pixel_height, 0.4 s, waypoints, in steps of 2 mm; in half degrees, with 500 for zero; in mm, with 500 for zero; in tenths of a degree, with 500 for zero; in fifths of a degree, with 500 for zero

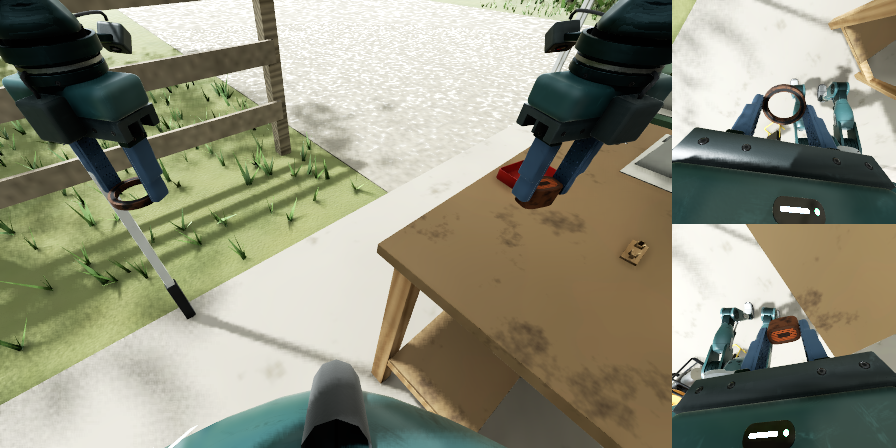R 242 210 282, 0 100 0, 97 0 26, 41. L -240 212 285, 0 100 0, 97 0 -26, 56. Base. Head 0 44. Camera 1337, 0 70 72, 100 0 0

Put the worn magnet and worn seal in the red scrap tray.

R543184564499500501488 L131184563501502499492 B550527457
